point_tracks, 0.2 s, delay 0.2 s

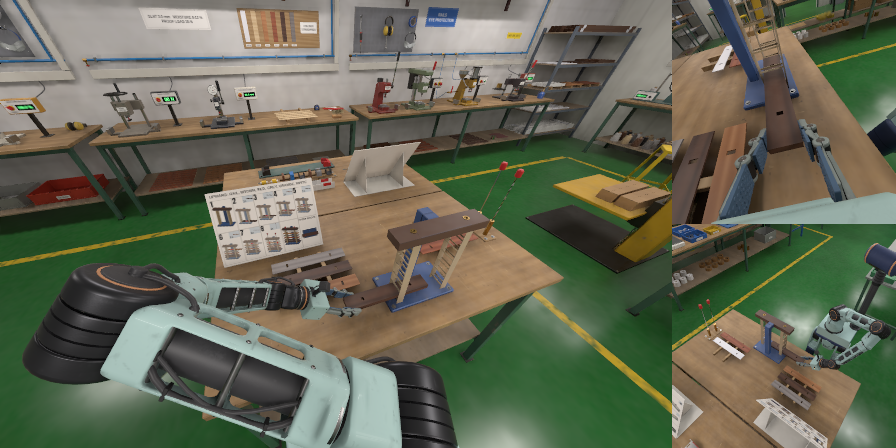R 48 259 731, 77 28 58, 33 59 -74, 49. Base. Head -20 39. Camera 717, 0 -78 -63
0: (320.1, 299.1, 0.662)
1: (345.8, 293.7, 0.756)
2: (353.9, 311.6, 0.706)
base: (0.000, 0.000, 0.000)
head: (-0.341, 0.681)

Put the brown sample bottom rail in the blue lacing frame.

0: (342.7, 292.3, 0.681)
1: (365.8, 288.8, 0.771)
2: (373.7, 303.4, 0.728)
base: (0.000, 0.000, 0.001)
